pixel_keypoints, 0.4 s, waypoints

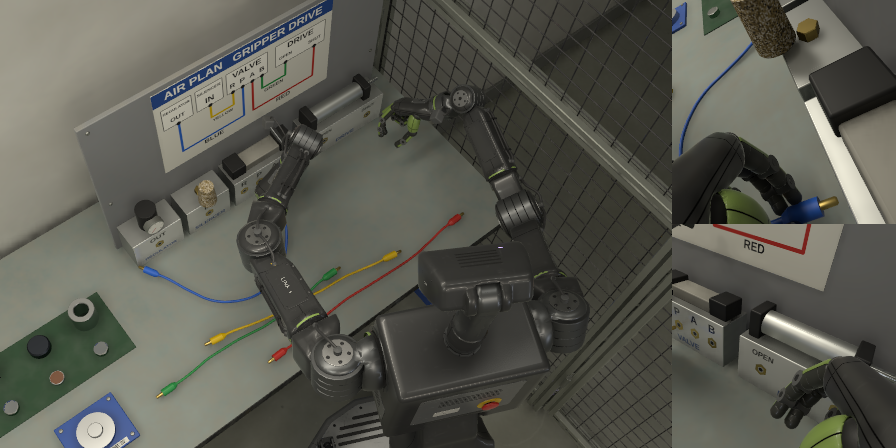R 134 -211 2088, -40 68 62, -76 -62 18, 30, tips 15 25 124, 24 70 125, 6 70 125, -10 40 66, -21 39 59. L -155 -72 2078, -2 24 97, 69 -70 19, 10, tips 15 -34 125, 24 -59 126, 7 -59 126, -10 -41 60, -22 -40 54. Base. Camera 1856, 6 -48 -88

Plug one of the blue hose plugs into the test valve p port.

R576313500563379500545358500t500500500i500500500m500499501r500500499l499499500 L432430501437447500431456501t501493498i500503499m499503499r500501503l501500501 B500500500
